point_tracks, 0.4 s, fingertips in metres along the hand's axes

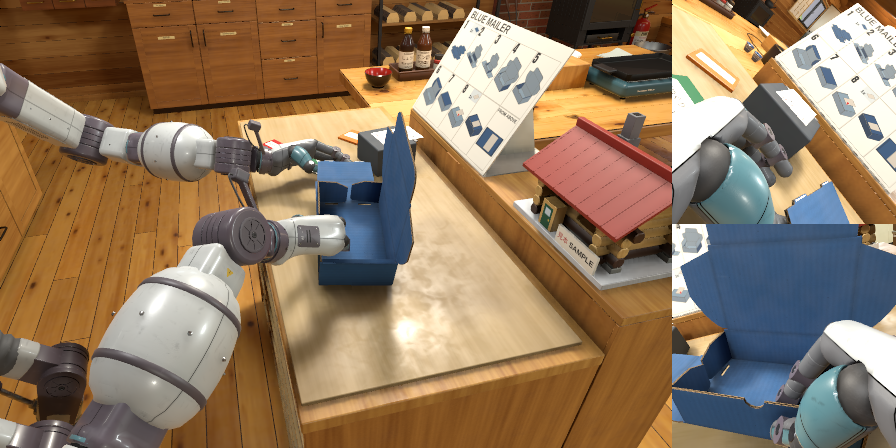R -31 26 898, 0 13 99, 100 -1 1, 0, tips 21 48 152, 29 66 154, 6 66 153. L 10 -127 1147, 88 44 -19, -40 47 -79, 44, tips 21 -26 153, 30 -90 154, 6 -90 154. Base. Camera 1388, -1 -82 -57
0: (316.4, 229.7, 0.779)
1: (313.2, 237.3, 0.898)
2: (324.0, 237.1, 0.898)
3 thumb: (0.021, 0.048, 0.152)
4 index: (0.029, 0.066, 0.154)
5 middle: (0.006, 0.066, 0.153)
10: (295.7, 148.7, 1.169)
11: (333.9, 174.9, 1.122)
12: (344.5, 164.7, 1.171)
13 thumb: (0.021, -0.026, 0.153)
14 index: (0.030, -0.090, 0.154)
15 middle: (0.006, -0.090, 0.154)
base: (0.000, 0.000, 0.000)

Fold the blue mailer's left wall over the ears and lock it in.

0: (315.6, 226.7, 0.788)
1: (313.0, 239.0, 0.905)
2: (323.6, 239.0, 0.905)
3 thumb: (0.023, 0.073, 0.141)
4 index: (0.029, 0.049, 0.147)
5 middle: (0.007, 0.057, 0.149)
10: (297.3, 149.3, 1.168)
11: (335.5, 175.5, 1.121)
12: (346.1, 165.2, 1.171)
13 thumb: (0.022, -0.026, 0.153)
